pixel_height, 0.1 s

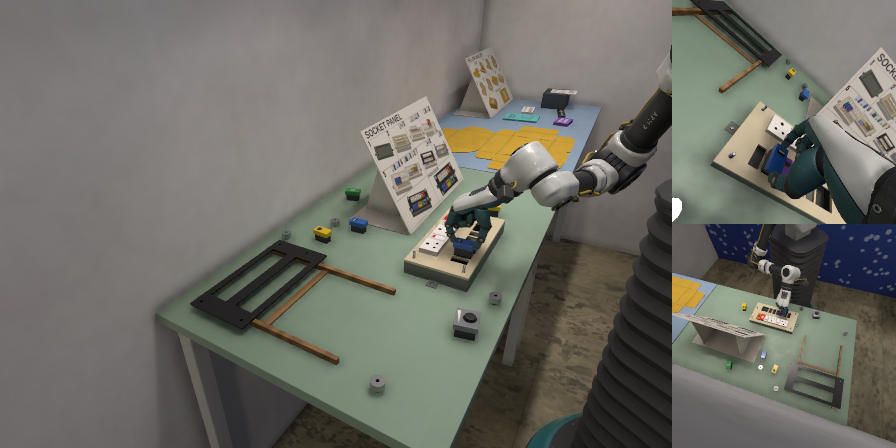R 270 520 844, 0 100 1, -84 0 54, 24, tips 17 20 124, 17 73 125, 6 45 63, -11 43 56, -22 41 51. Base. Camera 599, -2 48 87, 100 4 0

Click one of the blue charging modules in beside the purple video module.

R464239076501499499485t502529491i502472491m500499500r500500500l500500500 B500500500
